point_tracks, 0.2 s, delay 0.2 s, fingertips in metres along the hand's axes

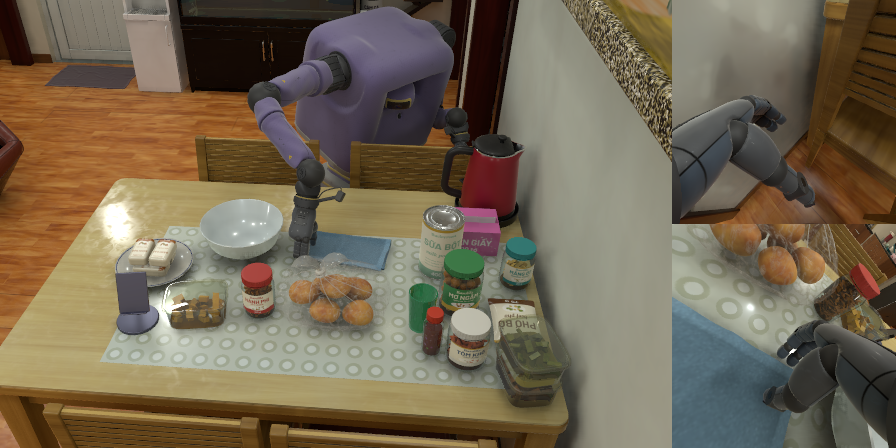R -71 66 1624, 6 69 72, -35 69 -63, 43, tips 17 11 106, 26 70 106, 7 70 106. L 418 -163 2150, -41 89 21, -84 -46 29, 83, tips 17 11 104, 26 -92 107, 7 -92 107. Camera 1794, 0 -81 -59
0: (303.3, 216.2, 1.538)
1: (312.1, 239.9, 1.644)
2: (303.0, 257.5, 1.604)
3 thumb: (0.017, 0.011, 0.106)
4 index: (0.026, 0.070, 0.106)
5 middle: (0.007, 0.070, 0.106)
10: (473.1, 143.3, 2.125)
11: (443.7, 168.9, 2.165)
12: (470.7, 181.9, 2.135)
13 thumb: (0.017, 0.011, 0.104)
14 index: (0.026, -0.092, 0.107)
15 middle: (0.007, -0.092, 0.107)

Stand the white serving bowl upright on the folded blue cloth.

0: (303.2, 212.9, 1.530)
1: (312.0, 237.1, 1.637)
2: (302.9, 254.4, 1.597)
4 index: (0.026, 0.069, 0.107)
5 middle: (0.007, 0.069, 0.107)
